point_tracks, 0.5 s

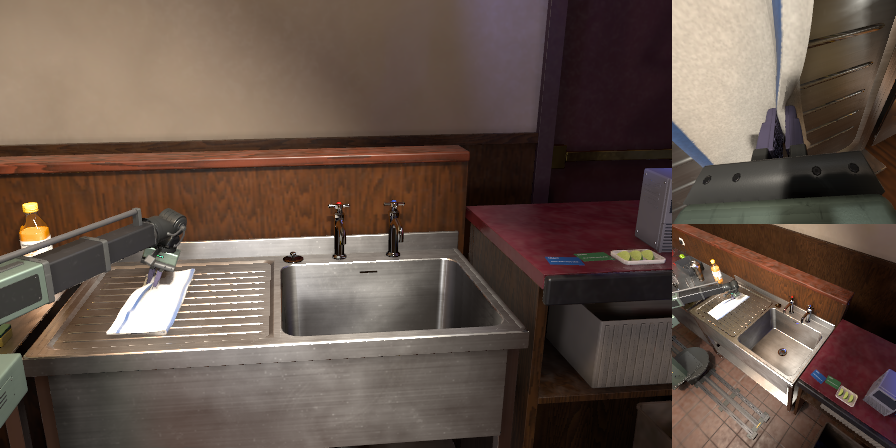R -530 162 1706, -36 91 23, -93 -31 -21, 8. Base. Camera 966, -1 -95 -30
0: (164.3, 241.7, 1.678)
1: (157.1, 280.2, 1.709)
2: (147.5, 277.4, 1.703)
base: (0.000, 0.000, 0.000)

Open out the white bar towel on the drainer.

0: (191.4, 238.4, 1.683)
1: (174.2, 273.9, 1.709)
2: (166.2, 269.5, 1.702)
